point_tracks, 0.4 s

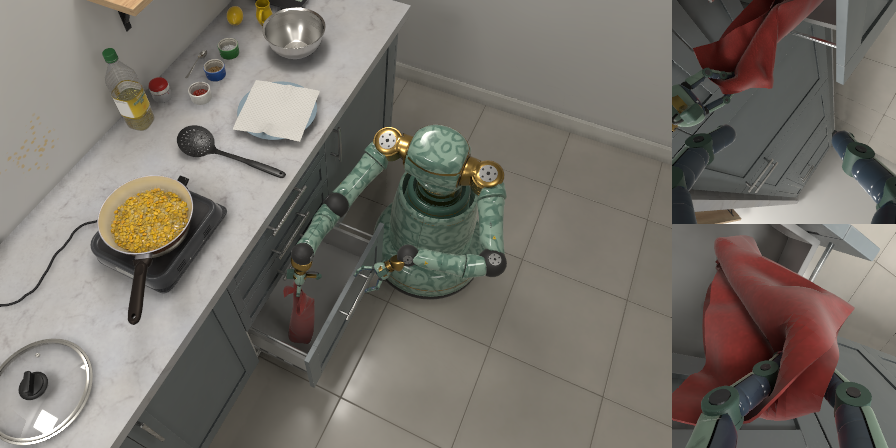R -122 218 1770, -13 74 66, 8 67 -74, 0, tips 0 0 97, 0 6 99. L 81 183 1736, -80 51 33, 57 82 12, 49, tips 0 30 96, 0 -30 97. Camera 2193, -3 -54 -84
0: (299.9, 265.3, 1.691)
1: (296.6, 289.0, 1.777)
2: (296.8, 293.8, 1.762)
3: (0.000, 0.000, 0.097)
4: (0.000, 0.006, 0.099)
10: (392.8, 262.9, 1.696)
11: (367.1, 290.2, 1.740)
12: (354.7, 272.5, 1.731)
13: (0.000, 0.030, 0.096)
14: (0.000, -0.030, 0.097)

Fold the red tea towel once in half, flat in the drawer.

0: (299.6, 263.4, 1.691)
1: (297.4, 285.1, 1.783)
2: (301.2, 289.1, 1.773)
3: (0.000, 0.020, 0.082)
4: (0.000, -0.026, 0.075)
10: (389.9, 264.4, 1.718)
11: (361.8, 290.5, 1.751)
12: (352.6, 270.5, 1.763)
